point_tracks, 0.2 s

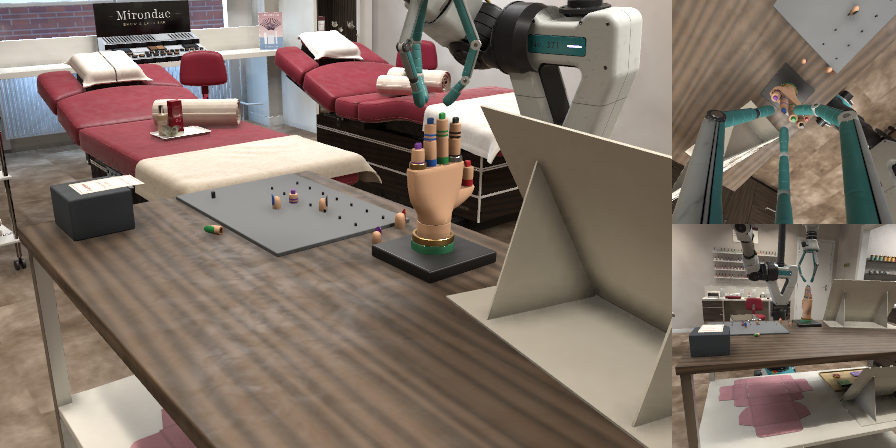R 137 -184 1033, 2 95 31, 69 -24 68, 34, tips 0 -23 199, 20 12 199, -20 12 200. Base. Camera 1285, -2 -94 -33
0: (431.7, 9.9, 0.995)
1: (418.3, 98.4, 1.014)
2: (440.8, 94.0, 1.051)
3: (0.000, -0.023, 0.199)
4: (0.020, 0.012, 0.199)
5: (-0.020, 0.012, 0.200)
base: (0.000, 0.000, 0.000)

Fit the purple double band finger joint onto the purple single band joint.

0: (424.7, -3.1, 1.000)
1: (412.8, 85.4, 1.018)
2: (433.3, 81.3, 1.057)
4: (0.019, 0.011, 0.200)
5: (-0.021, 0.012, 0.200)
